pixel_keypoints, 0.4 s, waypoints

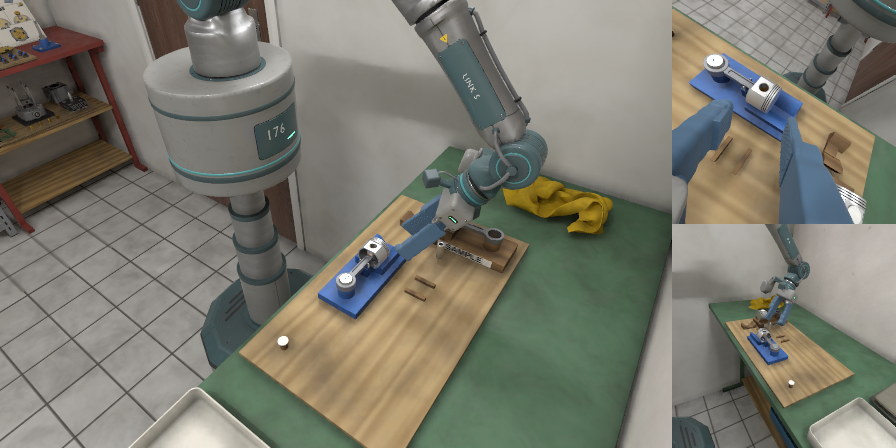R 146 10 849, -55 45 71, 35 -65 68, 59. Camera 675, -4 -76 -65

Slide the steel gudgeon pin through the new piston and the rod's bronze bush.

R623441549587528503573489508
